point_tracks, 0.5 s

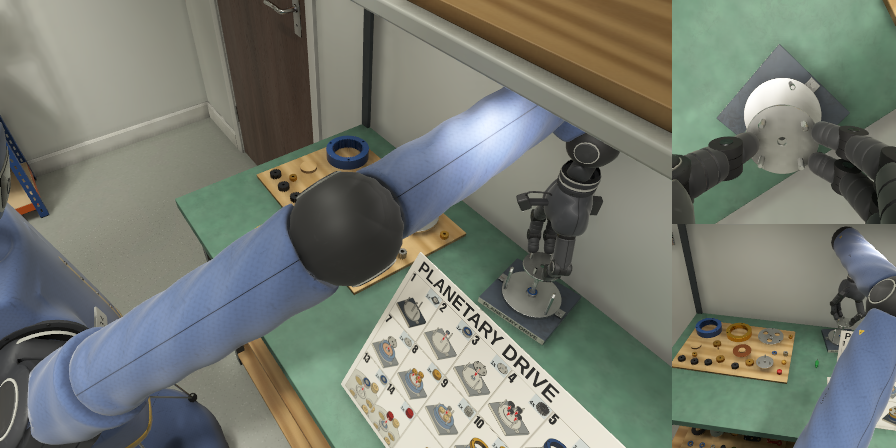R 389 64 931, 2 71 70, 11 -70 70, 45, tips 0 -34 175, 15 34 177, -15 34 177. Base. Camera 844, -2 -71 -71
0: (564.1, 210.6, 0.846)
1: (548.0, 271.1, 0.908)
2: (541.6, 244.7, 0.954)
3: (0.000, -0.034, 0.175)
4: (0.015, 0.034, 0.177)
5: (-0.015, 0.034, 0.177)
base: (0.000, 0.000, 0.000)

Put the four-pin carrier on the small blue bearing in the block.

0: (561.9, 214.6, 0.853)
1: (545.3, 271.3, 0.920)
2: (540.5, 250.9, 0.955)
3: (0.000, -0.021, 0.172)
4: (0.015, 0.024, 0.175)
5: (-0.015, 0.024, 0.175)
